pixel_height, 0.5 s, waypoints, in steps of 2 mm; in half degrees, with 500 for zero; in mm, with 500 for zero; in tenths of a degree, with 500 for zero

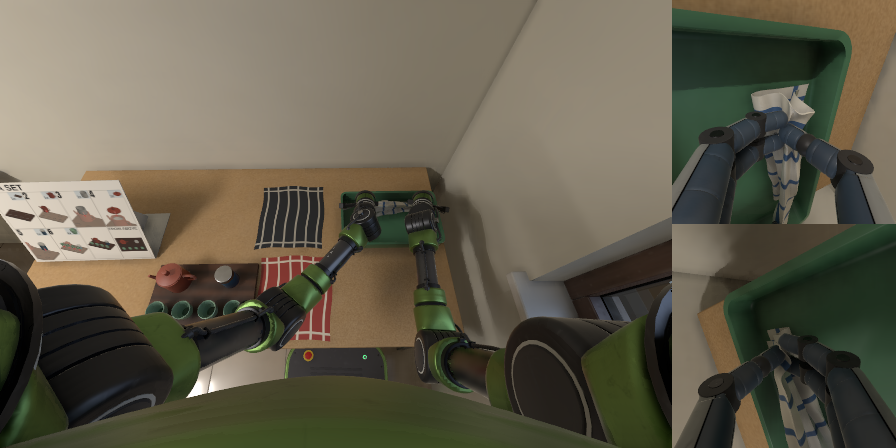R 307 820 523, 23 87 44, -17 48 -86, 0, tips 0 -7 145, 12 4 147, -12 4 147. L 103 821 523, 7 89 45, 3 -45 89, 0, tips 0 4 141, 12 -5 144, -12 -6 144. Base. Camera 1655, 0 88 48, 100 0 0

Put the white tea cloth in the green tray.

R418213409502500500500t500530480i500475485m500475485 L362214408502500500500t500481488i500516491m500517491 B500500500
